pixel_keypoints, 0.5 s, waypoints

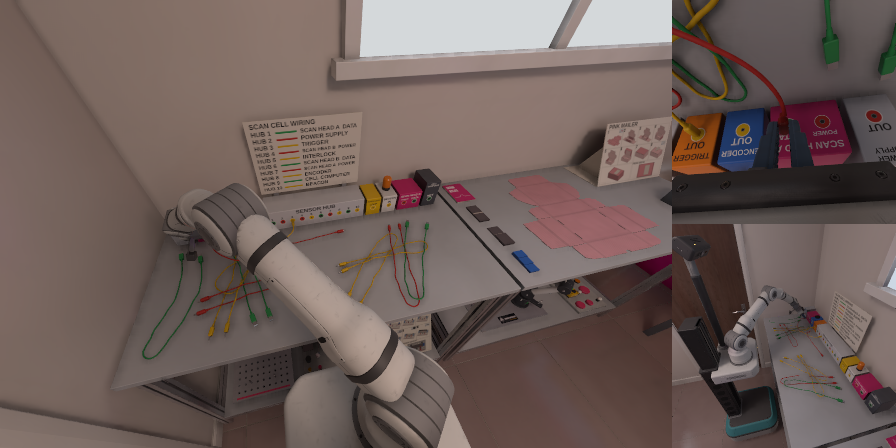R -455 42 881, -11 20 97, -98 13 -13, 11. Base. Camera 727, 0 -72 -70

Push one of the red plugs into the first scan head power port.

R348517521366524517360524518 B500500500
